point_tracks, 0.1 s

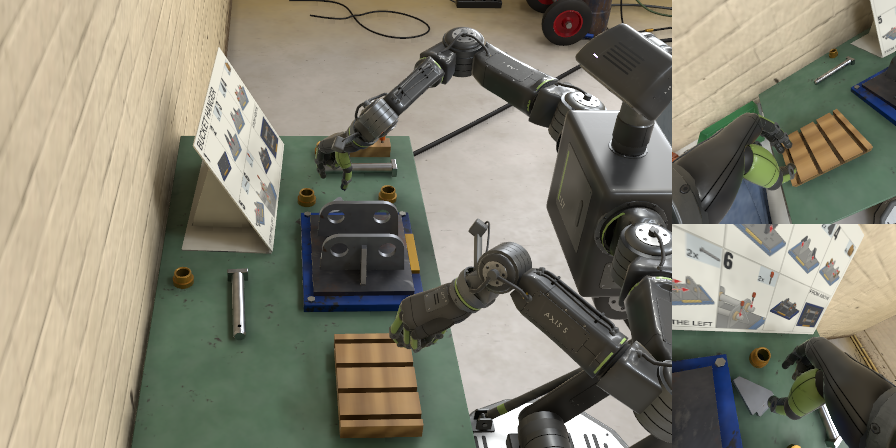R -6 -101 2018, -3 79 61, -74 -43 51, 30, tips 15 15 125, 15 78 126, 6 43 74, -10 40 66, -21 39 60. L 137 185 1466, -2 67 74, 100 -2 5, 22, tips 15 -28 124, 24 -65 125, 6 -65 125, -10 -40 66, -22 -39 59. Base. Camera 2072, 3 -79 -61
0: (334.0, 132.1, 1.944)
1: (340.7, 182.3, 2.005)
2: (324.0, 173.3, 2.031)
3: (0.015, 0.015, 0.125)
4: (0.015, 0.078, 0.126)
5: (0.006, 0.043, 0.074)
6: (-0.010, 0.040, 0.066)
7: (-0.021, 0.039, 0.060)
10: (426.2, 291.7, 1.376)
11: (432.0, 336.4, 1.467)
12: (406.3, 337.2, 1.464)
13: (0.015, -0.028, 0.124)
14: (0.024, -0.065, 0.125)
15: (0.006, -0.065, 0.125)
16: (-0.010, -0.040, 0.066)
17: (-0.022, -0.039, 0.059)
base: (0.000, 0.000, 0.000)

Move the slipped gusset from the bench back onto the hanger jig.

0: (336.0, 136.9, 1.944)
1: (342.7, 187.6, 2.003)
2: (326.0, 177.2, 2.033)
3: (0.015, 0.013, 0.125)
4: (0.015, 0.081, 0.126)
10: (426.1, 291.8, 1.376)
11: (432.1, 336.4, 1.467)
12: (406.1, 337.2, 1.465)
14: (0.024, -0.066, 0.126)
15: (0.006, -0.066, 0.125)
17: (-0.021, -0.039, 0.058)
